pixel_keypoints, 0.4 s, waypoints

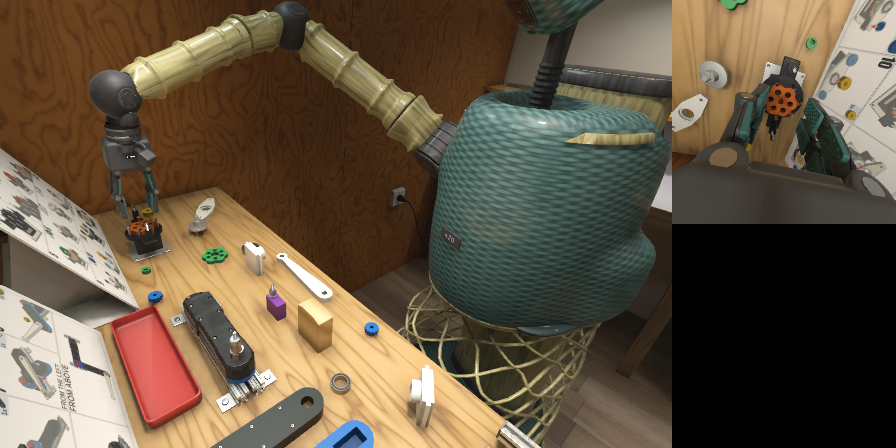R -439 -44 781, -10 87 48, -77 24 -59, 47. Base. Camera 485, 4 -87 -49

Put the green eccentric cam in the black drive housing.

R310369496308447473283442474 B500500500
